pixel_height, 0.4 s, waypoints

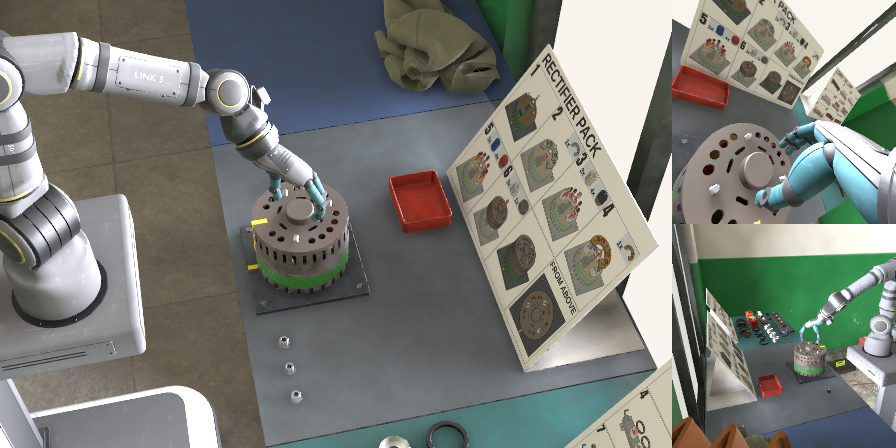R -82 1121 993, 0 100 0, 86 0 -50, 59, tips 13 4 105, 20 75 105, 5 75 106. Base. Camera 1279, -2 76 65, 100 2 0

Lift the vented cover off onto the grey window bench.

R297198155500505500504t500498500i500501500m500501500
